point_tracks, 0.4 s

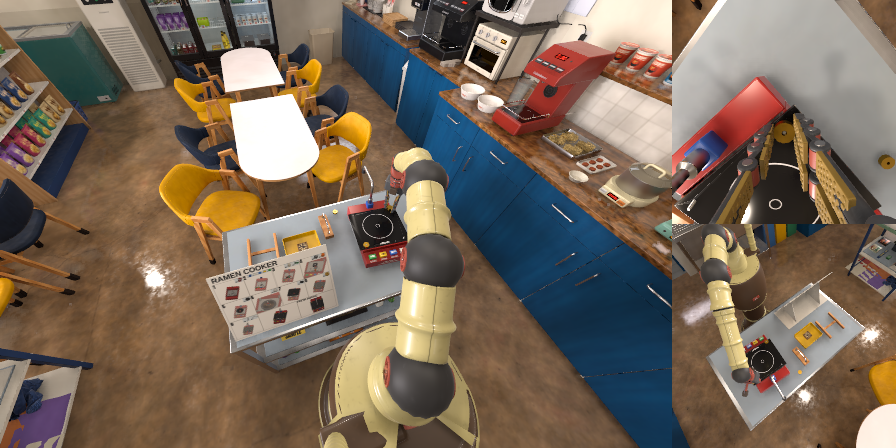R 273 -90 1208, 0 60 80, 91 34 -25, 24. Base. Head -19 53. Camera 1015, 0 -60 -80
0: (393.7, 188.2, 1.112)
1: (384.8, 203.7, 1.214)
2: (393.3, 206.6, 1.203)
base: (0.000, 0.000, 0.000)
head: (-0.332, 0.923)

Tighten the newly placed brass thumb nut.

0: (393.8, 188.3, 1.112)
1: (386.8, 203.0, 1.217)
2: (391.4, 207.4, 1.200)
